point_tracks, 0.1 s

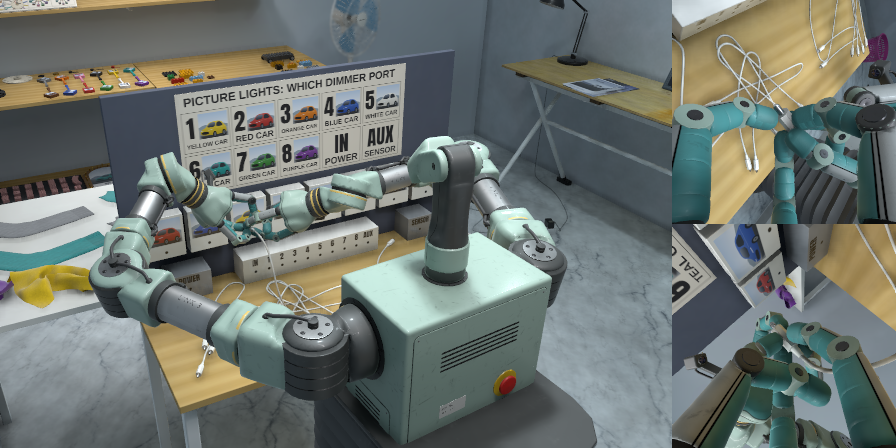R -178 3 1465, -86 29 42, -5 77 -64, 21, tips 0 28 103, 11 5 149, -13 6 150. L -191 12 1473, 61 45 65, 60 -80 -1, 14, tips 0 16 132, 13 -7 132, -13 -7 132. Base. Camera 924, 0 -88 -47
0: (299.8, 208.1, 1.415)
1: (254.7, 217.1, 1.478)
2: (252.3, 231.5, 1.452)
3: (0.000, 0.028, 0.103)
4: (0.011, 0.005, 0.149)
5: (-0.013, 0.006, 0.150)
10: (207.9, 202.5, 1.394)
11: (252.6, 222.1, 1.473)
12: (243.1, 234.5, 1.473)
13: (0.000, 0.016, 0.132)
14: (0.013, -0.007, 0.132)
15: (-0.013, -0.007, 0.132)
base: (0.000, 0.000, 0.000)

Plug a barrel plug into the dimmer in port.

0: (299.7, 208.0, 1.416)
1: (254.3, 219.7, 1.474)
2: (252.7, 228.5, 1.457)
3: (0.000, 0.028, 0.102)
4: (-0.001, 0.002, 0.144)
5: (-0.005, 0.003, 0.147)
10: (208.0, 202.5, 1.394)
11: (250.7, 224.7, 1.472)
12: (245.2, 232.0, 1.473)
13: (0.000, 0.013, 0.131)
14: (0.012, -0.005, 0.131)
15: (-0.011, -0.004, 0.131)
